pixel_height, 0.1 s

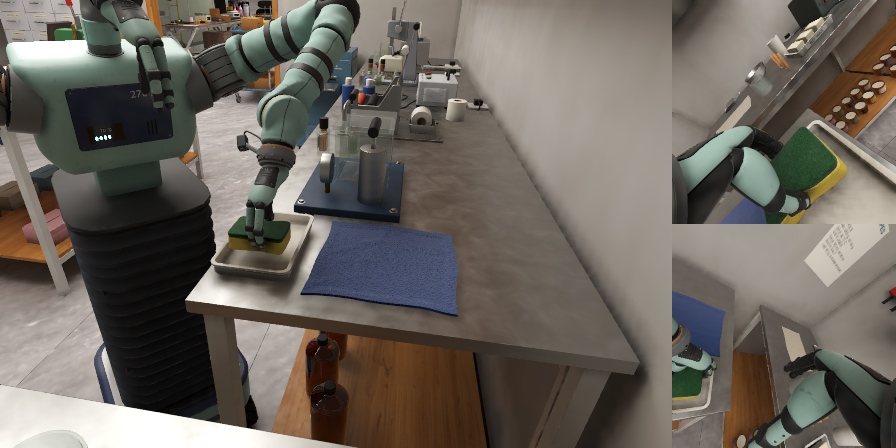R -242 128 582, 0 100 0, 58 0 -82, 81, tips 13 -10 103, 18 89 104, 3 90 105. L -116 368 629, 0 100 0, 17 0 99, 47, tips 12 -9 105, 18 -69 105, 4 -69 106. Camera 427, 1 48 88, 100 -3 0

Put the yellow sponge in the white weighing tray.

R153093299 L263241039500500500485t500495500i500503500m500503499
